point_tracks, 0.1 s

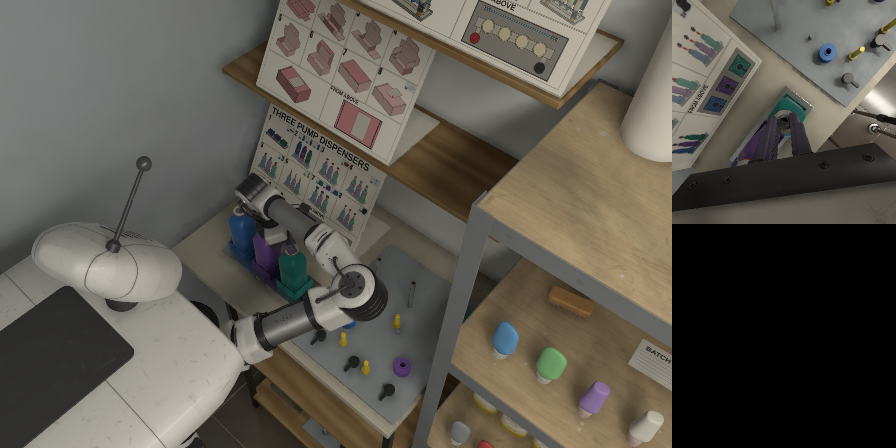R -111 53 1543, 31 56 77, 14 77 -62, 17. Base. Camera 1423, -1 -63 -78
0: (271.0, 217.0, 1.451)
1: (289.2, 238.8, 1.554)
2: (290.7, 250.5, 1.532)
base: (0.000, 0.000, 0.000)

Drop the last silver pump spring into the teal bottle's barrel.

0: (271.0, 217.0, 1.451)
1: (289.0, 236.7, 1.558)
2: (291.0, 252.6, 1.527)
